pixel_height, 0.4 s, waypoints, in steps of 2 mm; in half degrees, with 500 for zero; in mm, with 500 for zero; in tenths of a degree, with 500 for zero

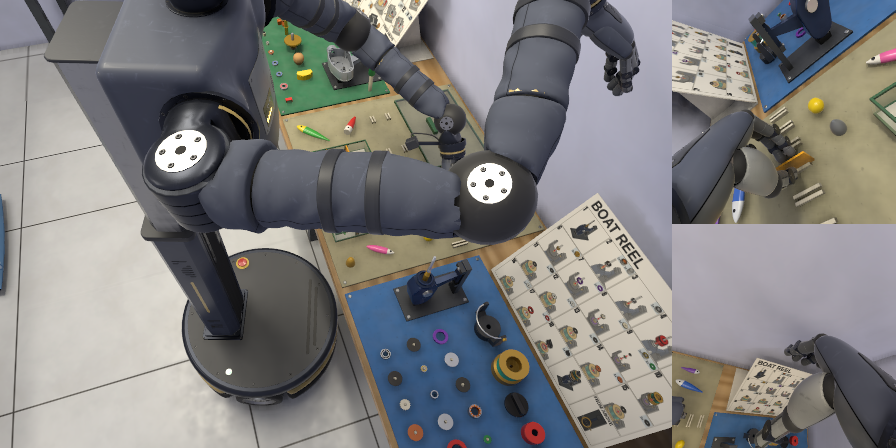R 370 459 553, 0 100 0, 100 0 -1, 96, tips 15 -12 123, 21 106 124, 4 106 125, -13 107 122, -28 104 102. L 306 965 664, 0 100 0, -32 0 95, 12, tips 15 -33 124, 23 -61 126, 6 -60 125, -10 -40 66, -21 -40 59. Base. Camera 1764, 2 85 53, 100 -3 0

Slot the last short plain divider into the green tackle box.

R573075652 L444203399500500500490t500495500i500506500m500505500r500500500l500500500 B500500500
